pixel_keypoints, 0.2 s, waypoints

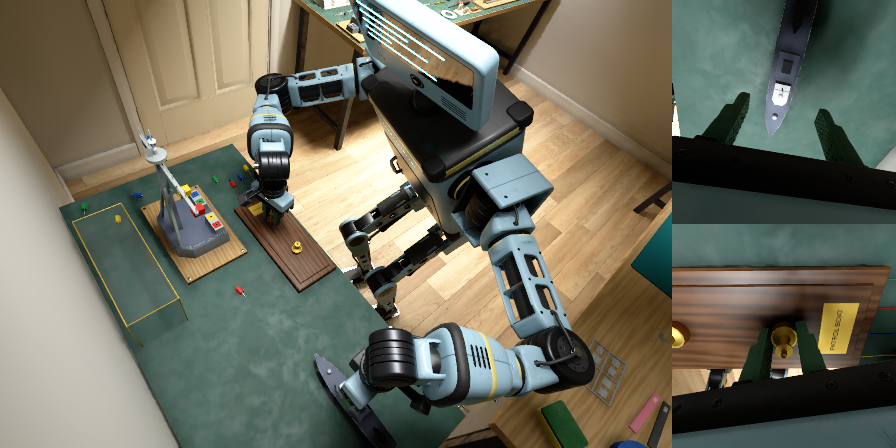R -182 -18 1043, -16 58 80, -78 -57 26, 27. L 49 321 715, -17 58 80, -74 46 -49, 74. Base. Camera 889, 17 -58 -80

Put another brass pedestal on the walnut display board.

R436448500439496500431483500 L540720500 B500500500
